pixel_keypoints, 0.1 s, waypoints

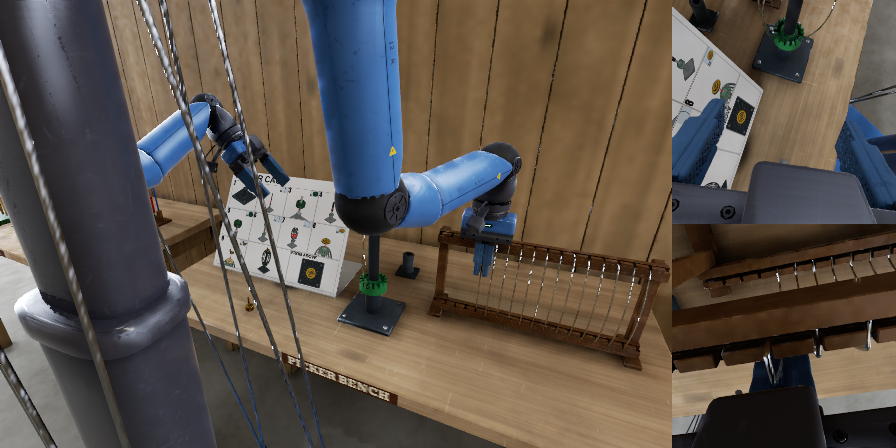R 302 92 765, 2 92 40, 89 16 -42, 5. L -144 -87 848, 66 75 9, -32 38 -87, 94. Base. Camera 1309, -3 -92 -40

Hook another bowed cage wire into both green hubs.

R651478482638557481648560484 L402382500425454500448432500 B500500500
